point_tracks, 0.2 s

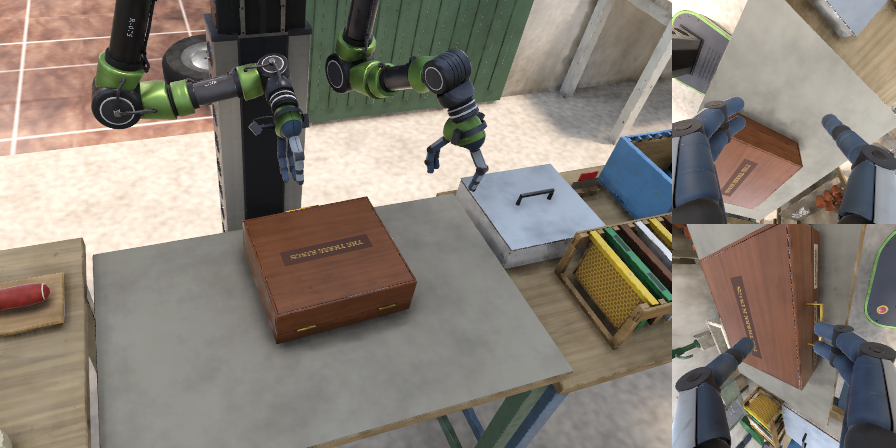R -92 -107 1240, 11 97 20, -31 -16 94, 65, tips 0 -42 145, 12 40 147, -12 40 146. L 261 -109 1243, -7 74 67, 76 47 -44, 84, tips 0 51 145, 12 -50 147, -12 -50 147. Base. Camera 985, 9 -70 -71
0: (286.9, 120.4, 1.216)
1: (298.7, 176.3, 1.200)
2: (289.4, 173.4, 1.280)
3: (0.000, -0.042, 0.145)
4: (0.012, 0.040, 0.147)
5: (-0.012, 0.040, 0.146)
10: (464.3, 128.2, 1.162)
11: (472.4, 184.3, 1.220)
12: (432.5, 164.0, 1.266)
13: (0.000, 0.051, 0.145)
14: (0.012, -0.050, 0.147)
15: (-0.012, -0.050, 0.147)
base: (0.000, 0.000, 0.000)

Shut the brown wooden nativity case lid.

0: (287.1, 115.2, 1.177)
1: (298.4, 174.6, 1.167)
2: (287.9, 167.5, 1.255)
3: (0.000, -0.049, 0.146)
4: (0.012, 0.048, 0.147)
5: (-0.012, 0.048, 0.146)
10: (466.7, 125.9, 1.161)
11: (477.1, 182.9, 1.217)
12: (432.5, 161.1, 1.266)
13: (0.000, 0.059, 0.146)
14: (0.012, -0.058, 0.147)
15: (-0.012, -0.058, 0.147)
